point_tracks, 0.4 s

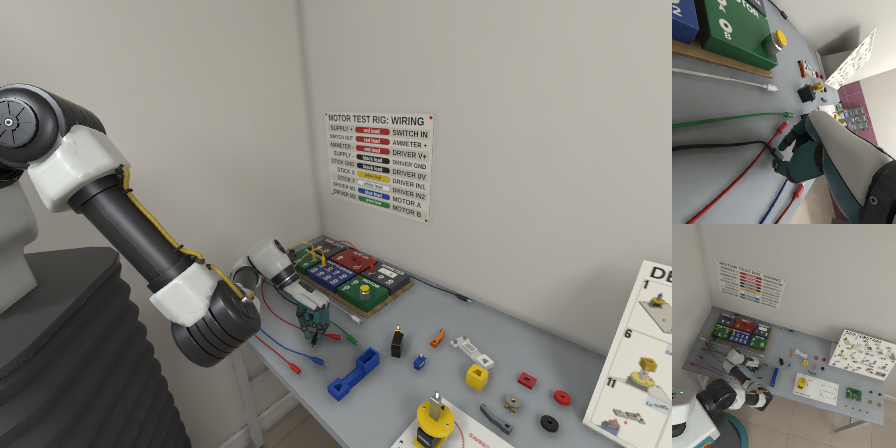R -53 268 788, 2 100 7, 99 -1 -17, 5, tips 15 32 124, 16 60 126, 6 43 74, -10 41 66, -21 39 60. Base. Camera 580, -7 -91 -41
0: (312.2, 284.3, 0.780)
1: (308.4, 332.6, 0.790)
2: (318.2, 333.1, 0.786)
3: (0.015, 0.032, 0.124)
4: (0.016, 0.060, 0.126)
5: (0.006, 0.043, 0.074)
6: (-0.010, 0.041, 0.066)
7: (-0.021, 0.039, 0.060)
base: (0.000, 0.000, 0.000)

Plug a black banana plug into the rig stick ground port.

0: (312.5, 288.8, 0.783)
1: (309.4, 336.7, 0.793)
2: (317.4, 337.2, 0.790)
3: (0.015, 0.037, 0.124)
4: (0.017, 0.053, 0.124)
7: (-0.021, 0.039, 0.059)
